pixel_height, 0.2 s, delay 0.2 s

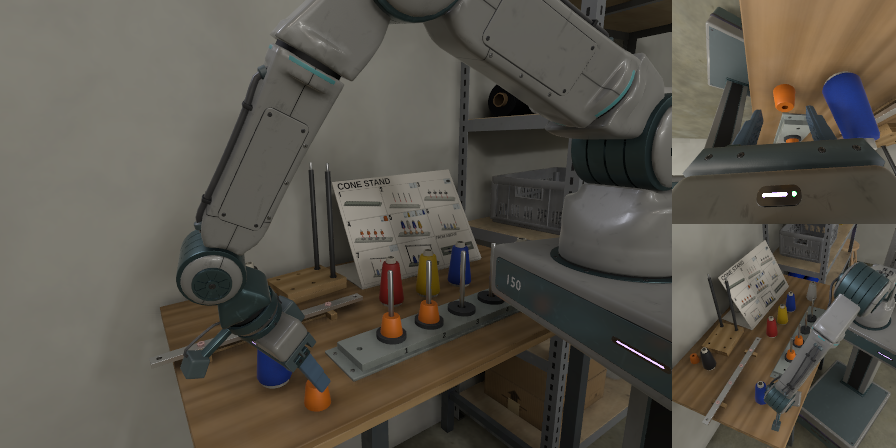R -62 326 472, 37 86 35, -69 1 72, 62. Base. Camera 392, -1 23 97, 100 5 0

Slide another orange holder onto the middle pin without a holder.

R302371064501499501500 B500500500
